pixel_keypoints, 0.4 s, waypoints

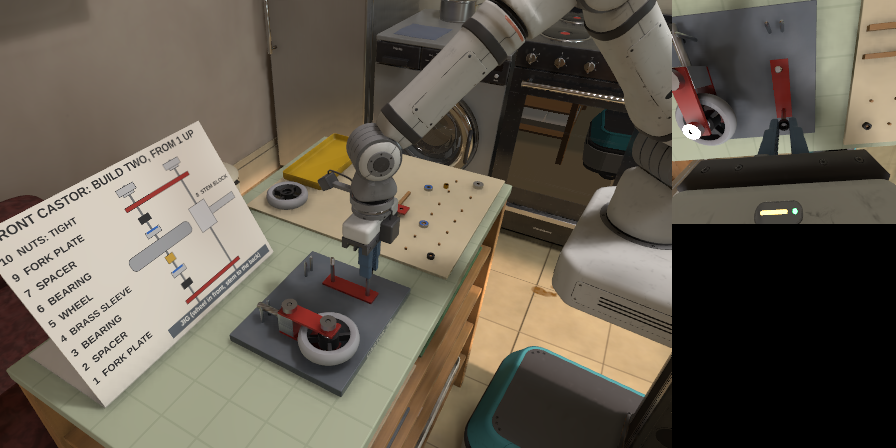R 58 75 854, 1 81 59, 51 -51 69, 14. Camera 1453, -1 -81 -59

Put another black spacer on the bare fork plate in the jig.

R534484506528574508535561502
